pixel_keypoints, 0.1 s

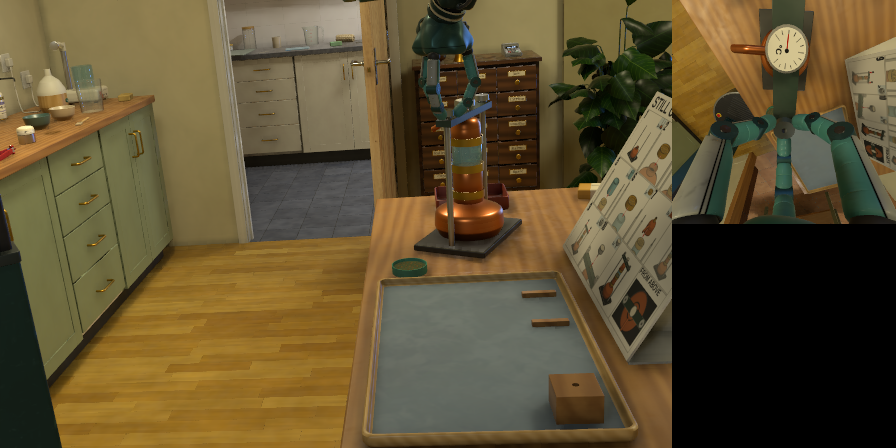R 185 -194 1300, 9 95 30, 51 22 -83, 21, tips 0 -20 152, 17 10 153, -15 9 153. Base. Camera 484, -9 -95 -30

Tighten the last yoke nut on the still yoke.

R605219500603327495612328505t500512494i483490490m515491491 B500500500
